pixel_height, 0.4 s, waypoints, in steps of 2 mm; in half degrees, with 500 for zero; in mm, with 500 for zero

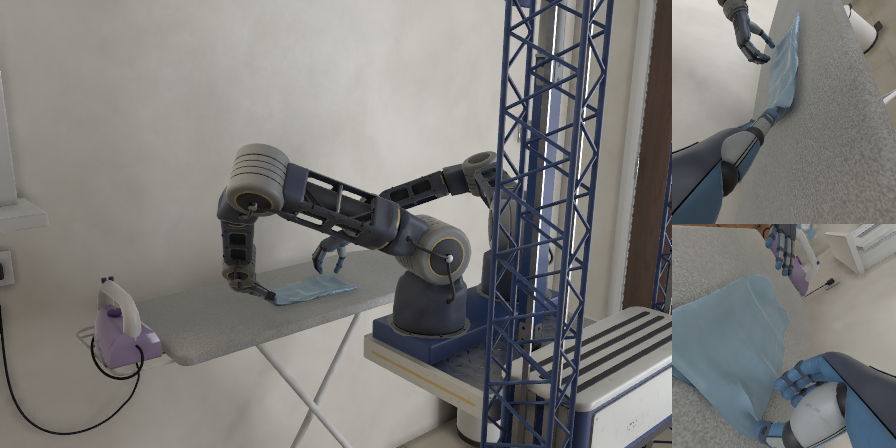R -24 590 1750, -17 98 8, -93 -13 -35, 34, tips 12 16 104, 18 63 105, 4 63 105, -10 63 102. L -221 596 1448, -25 96 16, -23 10 -97, 25, tips 47 -87 62, 22 -120 82, 4 -129 85, -15 -121 82. Camera 1498, 0 25 97, 100 0 0

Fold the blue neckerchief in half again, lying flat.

R327273447502500496501t500500500i500500500m500500500r500500500 L244311451500500500499t500500500i500500500m500500500r500500500
